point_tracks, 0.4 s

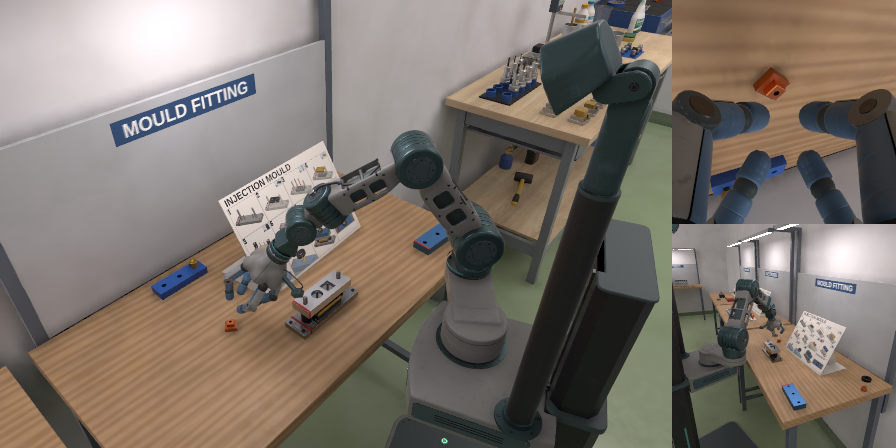R -229 182 1227, -58 69 44, -80 -39 -46, 38, tips 0 -29 158, 29 0 157, 0 29 157, -29 0 157. Base. Camera 1819, -1 -81 -59
0: (266.8, 265.6, 1.174)
1: (251.7, 301.2, 1.240)
2: (230.5, 293.6, 1.214)
3: (0.000, -0.029, 0.158)
4: (0.029, 0.000, 0.157)
5: (0.000, 0.029, 0.157)
6: (-0.029, 0.000, 0.157)
base: (0.000, 0.000, 0.000)

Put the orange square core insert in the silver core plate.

0: (264.2, 270.5, 1.182)
1: (248.8, 305.4, 1.247)
2: (228.3, 298.1, 1.221)
3: (0.000, -0.028, 0.158)
4: (0.028, 0.000, 0.157)
5: (0.000, 0.028, 0.157)
6: (-0.028, 0.000, 0.157)
